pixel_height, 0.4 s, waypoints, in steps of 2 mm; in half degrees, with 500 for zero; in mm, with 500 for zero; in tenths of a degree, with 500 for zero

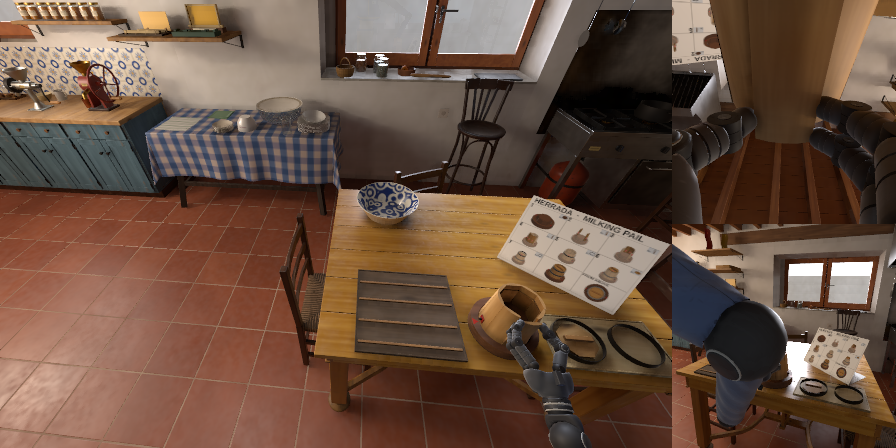R 574 778 410, 10 -17 98, -100 0 10, 47, tips 0 -35 176, 15 35 178, -15 35 178. Base. Camera 1738, 0 66 75, 100 1 0

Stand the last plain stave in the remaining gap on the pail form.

R530329478500500500485t500513497i500490498m500490498 B500500500
